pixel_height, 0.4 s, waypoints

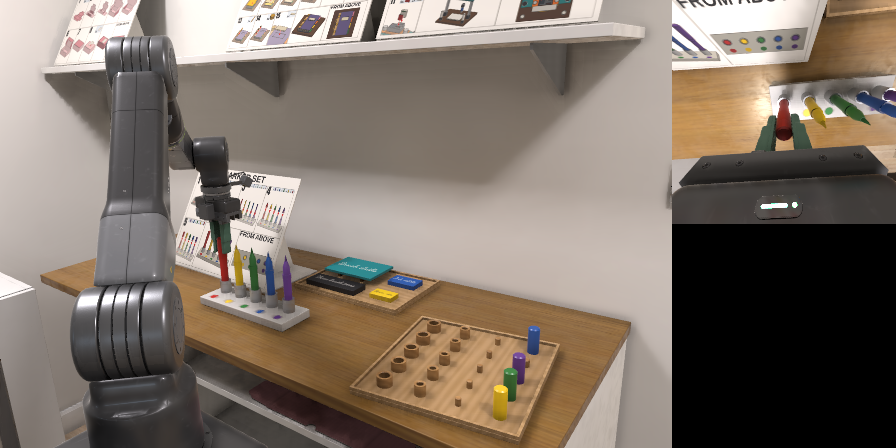R -288 393 1246, 0 100 0, 78 0 -62, 20. Base. Camera 529, -1 27 96, 100 4 0

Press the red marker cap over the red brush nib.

R221244139500501500481 B500500500
